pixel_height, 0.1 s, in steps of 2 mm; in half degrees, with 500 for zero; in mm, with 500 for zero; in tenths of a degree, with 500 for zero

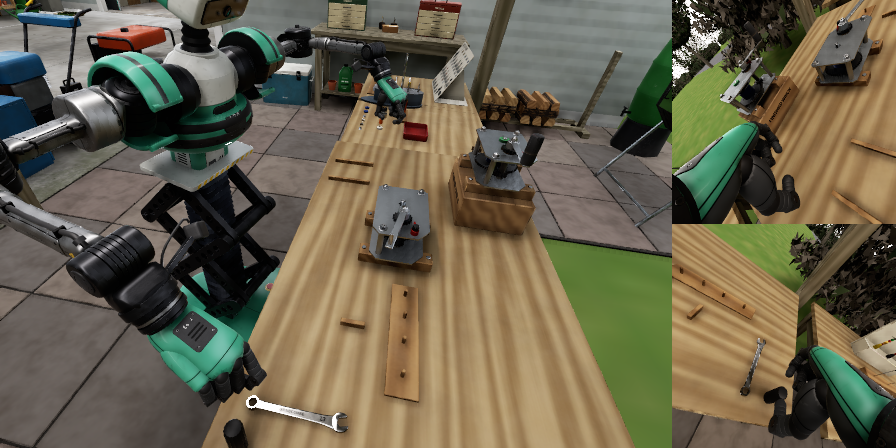R -127 467 236, -1 100 1, 92 1 -40, 21, tips 16 22 106, 17 72 108, 7 43 74, -10 40 66, -21 39 59. L 196 424 1084, 0 100 0, -72 0 70, 21, tips 17 -22 107, 17 -72 108, 6 -44 74, -10 -40 66, -22 -39 59. Base. Camera 1447, 3 62 78, 100 -5 0

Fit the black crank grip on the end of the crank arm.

R227397482499503500501t500500500i500501500m500500499r500500500l500500500 L387122512500500500499t500500500i500501500m500500500r500500500l500500499 B500500500
